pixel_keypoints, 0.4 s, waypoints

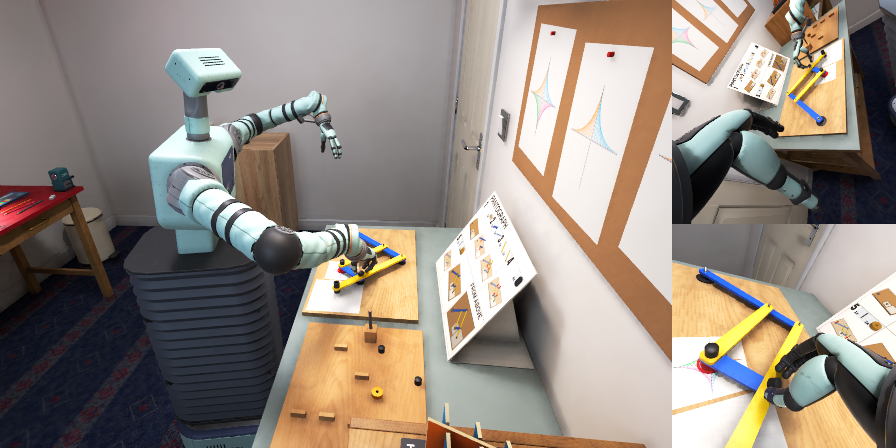R 74 136 1170, -14 74 66, 84 -26 48, 22, tips 13 22 104, 18 56 105, 4 57 105. L -24 -276 1521, 5 88 47, -57 -36 74, 81, tips 13 10 103, 18 -89 104, 3 -90 105. Base. Camera 734, -5 -88 -46

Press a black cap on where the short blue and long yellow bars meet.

R538535485520570499529566496t500500500i500500500m500501500 B500500500
